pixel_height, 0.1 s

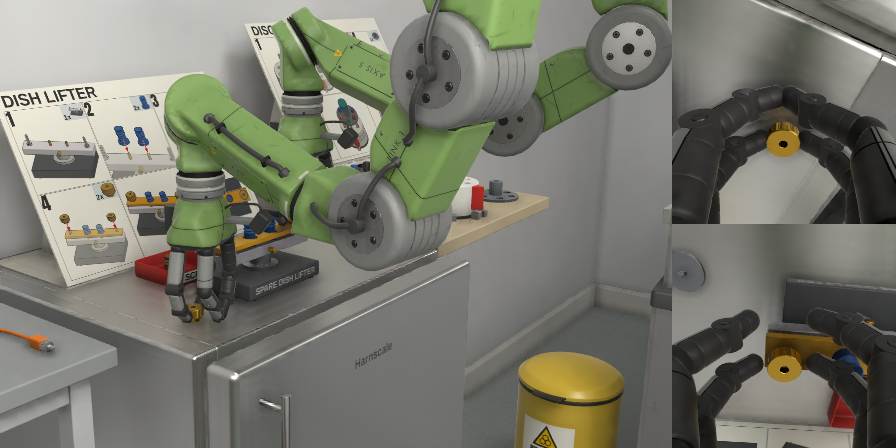R -47 332 1256, 0 100 0, -51 0 -86, 32, tips 18 -24 147, 18 24 147, -18 24 147, -18 -24 146. L -163 405 1051, 0 100 0, -30 1 -95, 0, tips 18 4 145, 18 -6 146, -18 -17 146, -18 17 146. Base. Camera 422, 0 27 96, 100 -1 0

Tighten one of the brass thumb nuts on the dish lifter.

R304212091500445500501t500500500i500500500m500500500r500500500 L205308018t500485492i500523487m500525489r500475489 B500500500
